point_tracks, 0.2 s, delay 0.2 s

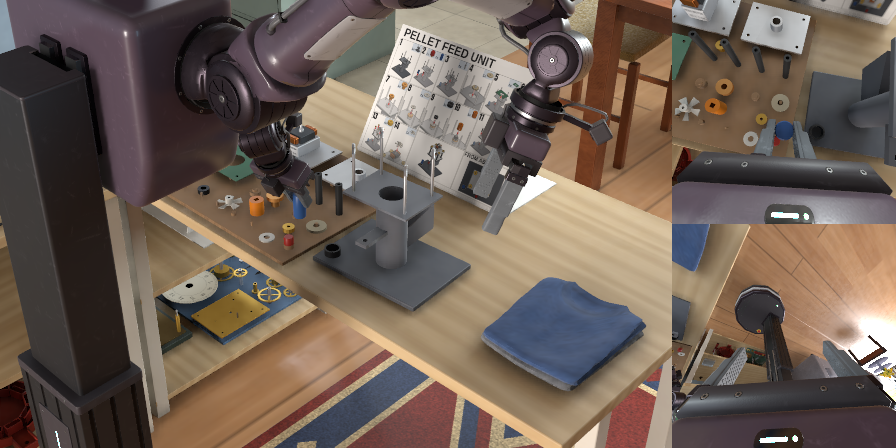R 196 -25 1314, -36 85 39, -3 41 -91, 110. L -71 -50 1965, 30 50 81, 81 31 -50, 23. Base. Camera 1914, -1 -83 -55
0: (527.8, 121.5, 1.267)
1: (482.1, 184.9, 1.373)
2: (492.5, 224.2, 1.255)
10: (276.6, 162.9, 1.867)
11: (307.3, 200.3, 1.954)
12: (289.6, 193.6, 1.975)
base: (0.000, 0.000, 0.000)

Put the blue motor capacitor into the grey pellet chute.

0: (528.1, 121.8, 1.267)
1: (482.3, 185.2, 1.373)
2: (492.7, 224.6, 1.255)
10: (300.2, 185.7, 1.854)
11: (329.2, 222.3, 1.941)
12: (317.3, 216.8, 1.957)
